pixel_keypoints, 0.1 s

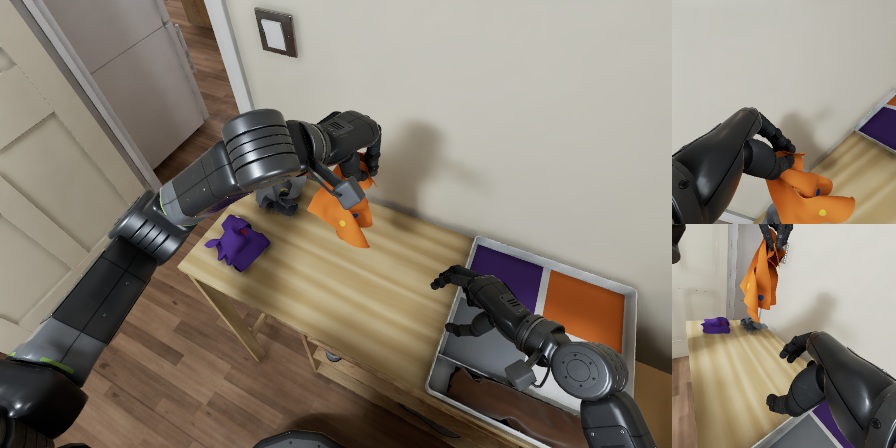R 194 144 645, -49 29 82, -21 -95 21, 59, tips 15 11 124, 23 85 125, 6 86 125, -10 40 66, -21 39 59. L 49 -86 573, 28 34 90, -61 78 -11, 0, tips 14 -36 124, 23 -48 125, 6 -51 125, -10 -43 56, -22 -42 51. Base. Camera 1613, -5 -58 -81

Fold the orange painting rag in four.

R666595528607642509598579511t500499500i500497500m500498500r500501499l500500500 L511353496526427497533411497t502483494i498506498m499506497r499500501l500500501 B500500500
